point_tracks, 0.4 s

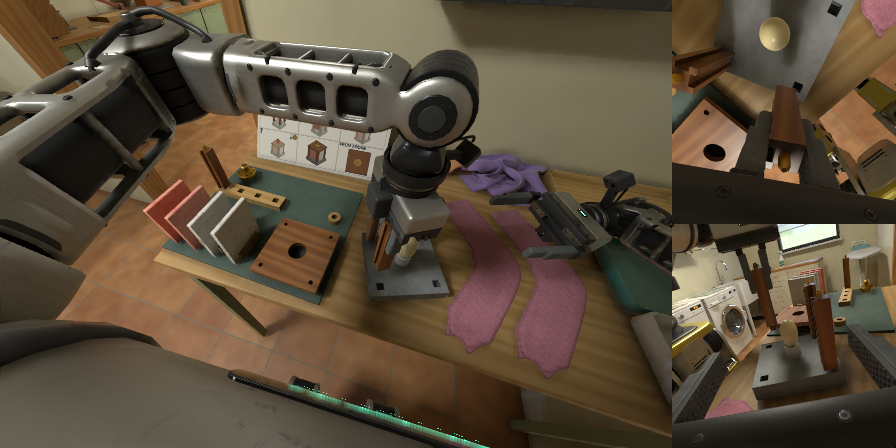R 326 0 410, -100 4 -2, -4 -79 62, 110. L 85 23 356, 0 62 79, 22 77 -60, 23. Base. Head 14 52. Camera 465, 0 -62 -79
0: (577.1, 220.4, 0.412)
1: (533.9, 253.9, 0.370)
2: (495.8, 197.4, 0.450)
10: (408.2, 179.7, 0.261)
11: (393.7, 249.2, 0.343)
12: (383.7, 227.1, 0.369)
base: (0.000, 0.000, 0.000)
head: (0.245, 0.906)

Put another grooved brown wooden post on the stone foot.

0: (576.7, 220.6, 0.413)
1: (533.6, 254.0, 0.370)
2: (495.5, 197.7, 0.450)
10: (469.5, 194.3, 0.254)
11: (435.4, 255.3, 0.343)
12: (430.6, 244.0, 0.355)
